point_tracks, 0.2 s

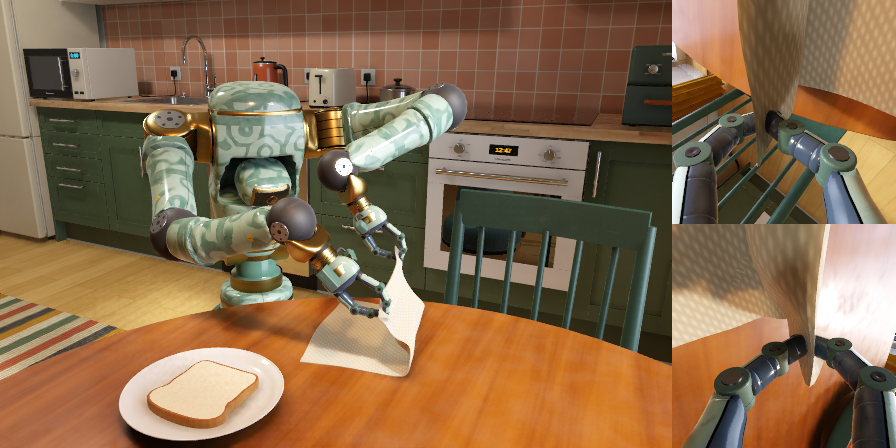R 56 125 765, 67 74 2, 69 -61 -39, 0, tips 0 7 94, 0 13 95. L 95 58 928, 54 84 9, -80 47 38, 0, tips 0 -6 94, 0 -11 95. Camera 417, 0 -96 -29
0: (316.5, 249.5, 0.763)
1: (370.6, 318.8, 0.769)
2: (381.1, 310.7, 0.761)
3: (0.000, 0.007, 0.094)
4: (0.000, 0.013, 0.095)
10: (353.8, 196.9, 0.917)
11: (387.6, 260.9, 0.931)
12: (397.8, 255.5, 0.924)
13: (0.000, -0.006, 0.094)
14: (0.000, -0.011, 0.095)

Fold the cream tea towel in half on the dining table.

0: (304.0, 258.2, 0.772)
1: (359.0, 325.6, 0.777)
2: (369.1, 317.5, 0.769)
3: (0.000, 0.028, 0.072)
4: (0.000, -0.023, 0.066)
10: (337.9, 207.9, 0.931)
11: (375.6, 268.9, 0.943)
12: (385.1, 263.0, 0.935)
13: (0.000, -0.028, 0.072)
14: (0.000, 0.023, 0.065)
